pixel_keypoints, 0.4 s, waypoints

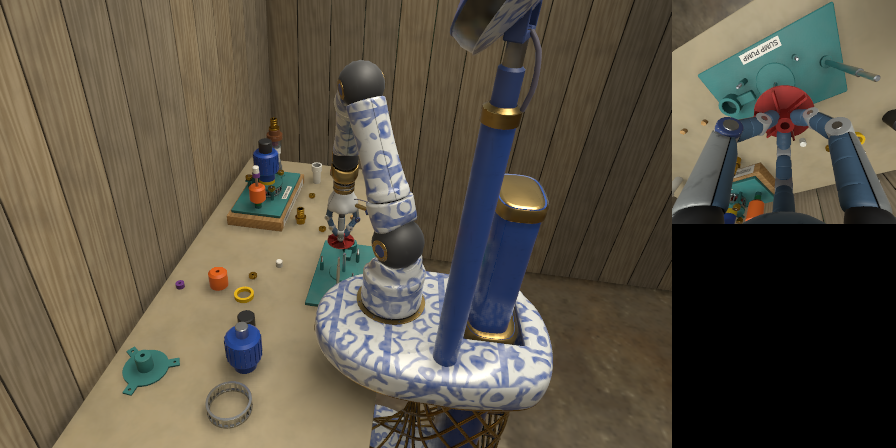R 16 28 1474, -4 82 57, -90 22 -38, 15, tips 0 -15 146, 14 8 146, -14 8 146. Base. Camera 1042, 3 -82 -57

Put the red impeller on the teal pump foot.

R508480526510528524504531528t500515492i480488488m518488488 B500500500
